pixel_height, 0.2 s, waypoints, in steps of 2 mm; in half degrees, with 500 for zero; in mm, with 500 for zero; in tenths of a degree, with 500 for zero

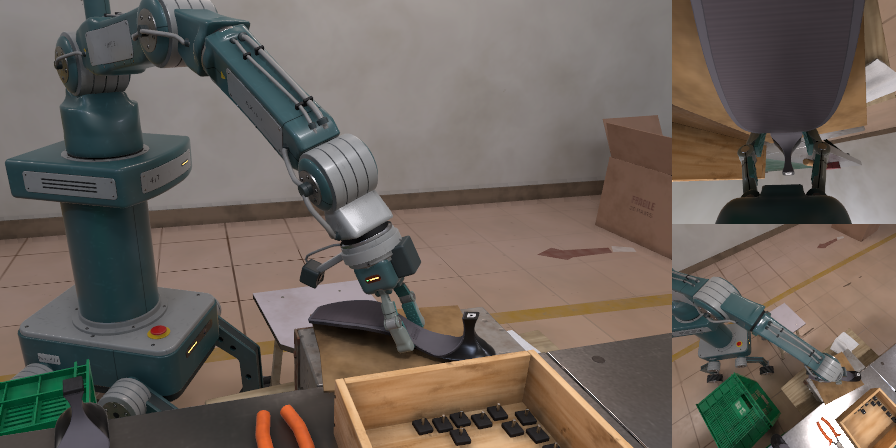R 92 343 526, 43 88 -17, 38 0 93, 40. Base. Camera 1115, 1 37 93, 100 -2 0

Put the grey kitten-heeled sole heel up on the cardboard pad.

R408334383500500500491 B500500500
